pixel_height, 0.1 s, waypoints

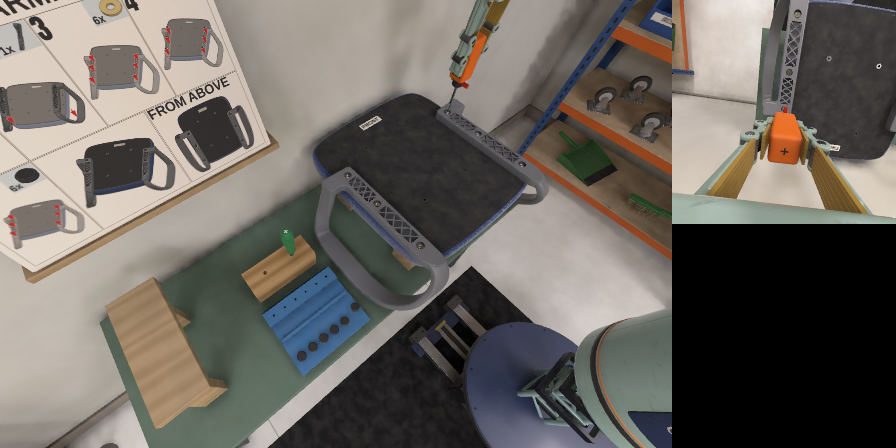R 313 457 724, -5 100 7, -78 0 -62, 41. Base. Camera 841, -1 87 50, 100 1 0

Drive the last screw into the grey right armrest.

R465061379500500500479 B500500500
